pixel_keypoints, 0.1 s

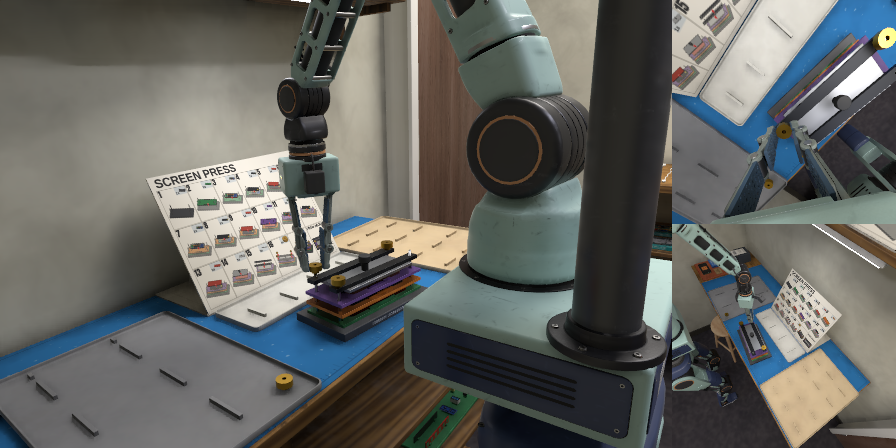R -39 61 885, 5 96 28, 96 -12 25, 25. Base. Camera 430, -5 -96 -28

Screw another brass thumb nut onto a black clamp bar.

R473456501473553505483551498 B500500500
